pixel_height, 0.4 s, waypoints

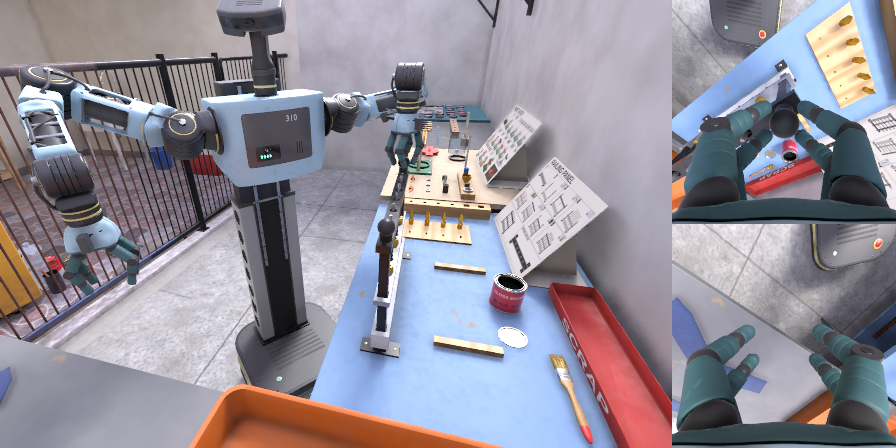R -469 396 531, 0 100 0, 93 0 37, 59, tips 19 -38 131, 19 37 131, -19 37 131, -19 -37 131. L 188 287 916, 0 100 -1, 76 1 65, 26, tips 19 21 131, 19 -20 131, -19 -21 131, -19 21 131. Base. Camera 618, -1 47 88, 100 3 0

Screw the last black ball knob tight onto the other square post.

R111277222500500500501t500500500i500500500m500500500r500500500 L403159331500500500490t500494500i500505500m500507500r500495500 B500500500
